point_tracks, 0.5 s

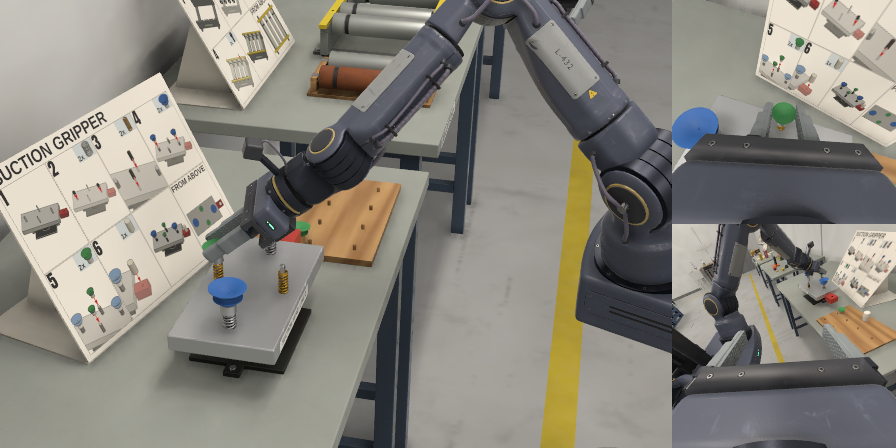R 348 -348 1907, -43 65 -62, -85 -7 52, 110. L -171 30 1579, -79 53 32, 0 -51 86, 32. Camera 951, 1 -87 -49
0: (561.2, -17.7, 1.982)
1: (576.3, 18.0, 1.873)
2: (504.0, 19.5, 1.941)
10: (279.2, 198.2, 1.541)
11: (215.4, 234.4, 1.601)
12: (212.0, 254.0, 1.556)

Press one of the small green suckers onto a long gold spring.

0: (561.3, -17.7, 1.982)
1: (576.4, 18.1, 1.874)
2: (504.0, 19.6, 1.941)
10: (278.5, 208.6, 1.548)
11: (214.5, 247.3, 1.602)
12: (212.1, 261.7, 1.569)
